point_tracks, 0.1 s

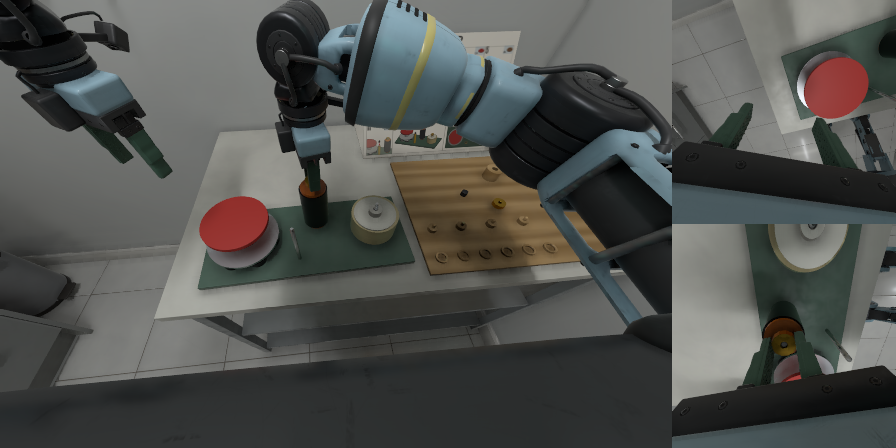R -46 -88 429, 0 58 81, 30 77 -56, 27. L -303 -98 348, 0 58 81, 92 33 -23, 76. Base. Head -5 54. Camera 449, 0 -58 -81
0: (303.9, 116.6, 0.332)
1: (308.3, 169.4, 0.442)
2: (314.3, 185.7, 0.416)
10: (64.4, 72.9, 0.251)
11: (162.7, 168.3, 0.337)
12: (118.5, 152.2, 0.359)
base: (0.000, 0.000, 0.000)
head: (-0.080, 0.949)

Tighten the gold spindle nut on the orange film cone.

0: (304.0, 116.5, 0.332)
1: (311.6, 169.7, 0.442)
2: (310.9, 185.2, 0.417)
